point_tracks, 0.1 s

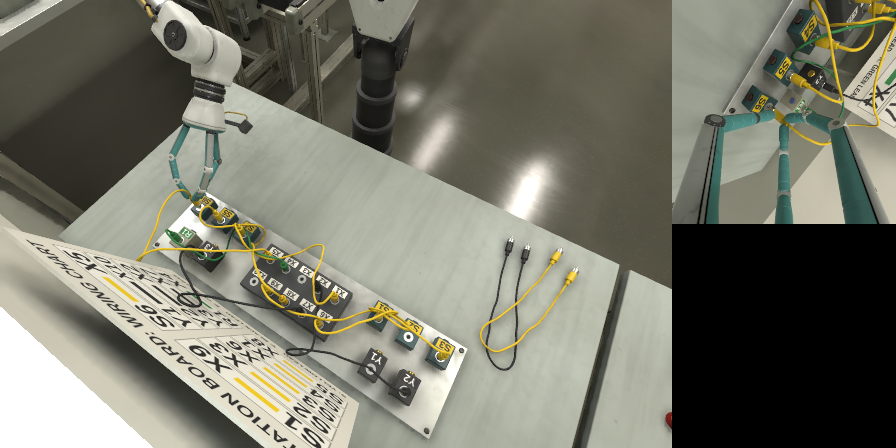R -313 -65 720, -27 93 27, -29 19 -94, 14, tips 0 -22 199, 8 4 200, -8 5 200. Base. Camera 688, -2 -46 -89
0: (201.0, 139.2, 0.688)
1: (197.8, 192.8, 0.736)
2: (186.8, 194.4, 0.704)
3: (0.000, -0.022, 0.199)
4: (0.008, 0.004, 0.200)
5: (-0.008, 0.005, 0.200)
base: (0.000, 0.000, 0.000)

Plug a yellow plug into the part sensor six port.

0: (201.4, 139.8, 0.690)
1: (196.0, 193.5, 0.732)
2: (189.5, 194.5, 0.712)
3: (0.000, -0.021, 0.199)
4: (0.002, 0.002, 0.198)
5: (-0.002, 0.003, 0.198)
